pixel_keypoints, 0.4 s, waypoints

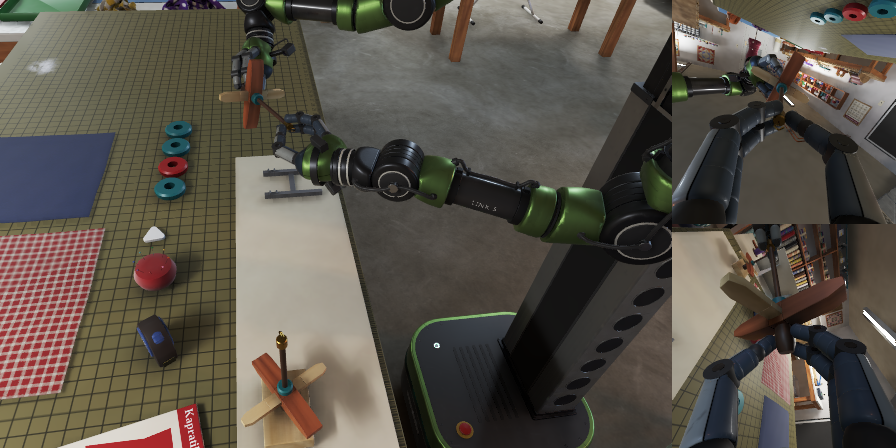R -180 -273 958, -11 76 -64, -25 -65 -72, 13, tips 0 -16 145, 12 15 145, -12 13 146. L -87 -171 851, -57 -56 60, -81 53 -26, 2, tips 0 9 145, 12 -10 146, -12 -10 146. Base. Camera 712, 4 -72 -70

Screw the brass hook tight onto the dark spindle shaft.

R423250500412303496408290505t500516494i500487495m500489496 L488405500437369494465345506t500519500i500481501m500483501 B501500500
